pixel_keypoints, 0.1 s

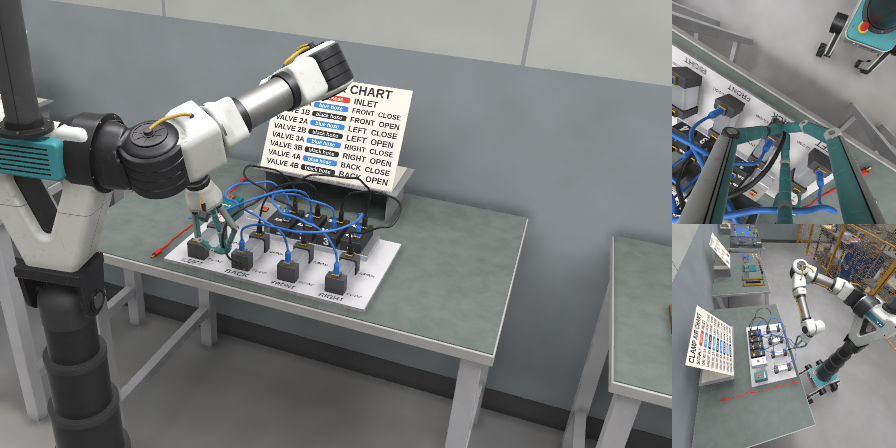R -273 60 1624, 18 74 65, -93 -9 36, 1, tips 0 -6 200, 5 2 200, -7 7 200. Base. Camera 1803, 5 -87 -48

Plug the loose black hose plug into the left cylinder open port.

R371483495400540490374535501t500532484i464480478m537476478 B500500500
